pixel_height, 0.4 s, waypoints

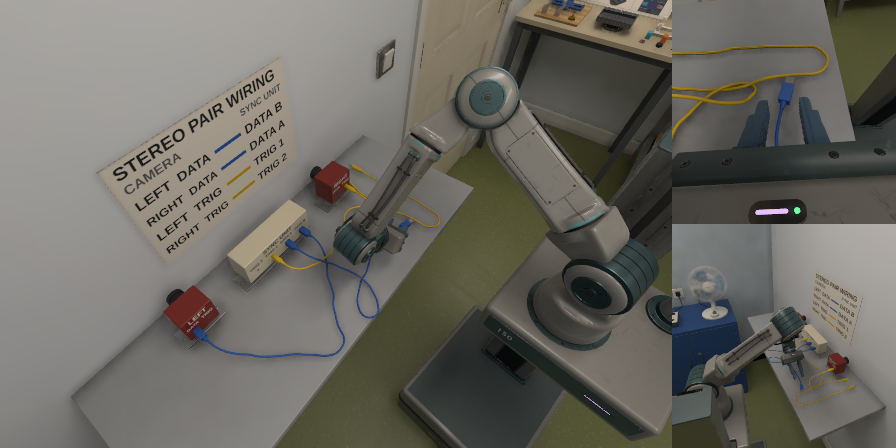R 123 775 578, 49 60 63, 79 0 -62, 32. Base. Camera 821, -3 80 61, 100 4 0

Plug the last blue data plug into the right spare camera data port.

R403222021499493501500 B500500500
